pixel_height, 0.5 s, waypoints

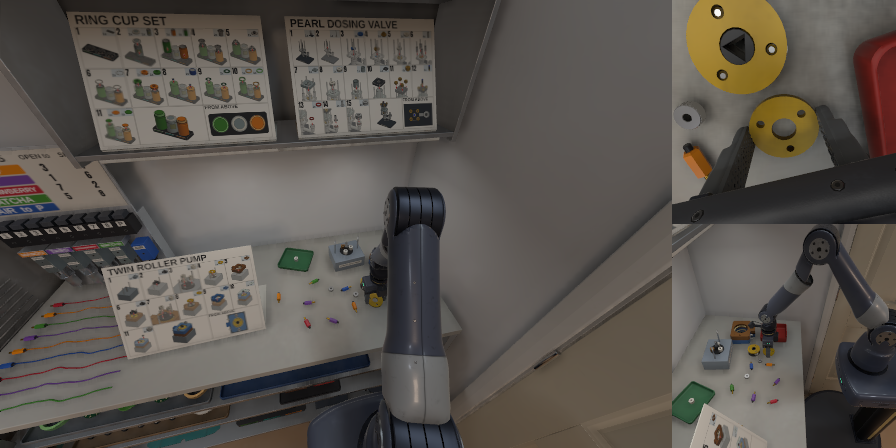R 152 761 498, 0 100 -1, 98 0 21, 58. Base. Camera 774, 0 62 78, 100 0 0

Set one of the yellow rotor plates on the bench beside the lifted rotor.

R374298011500500500513 B500500500
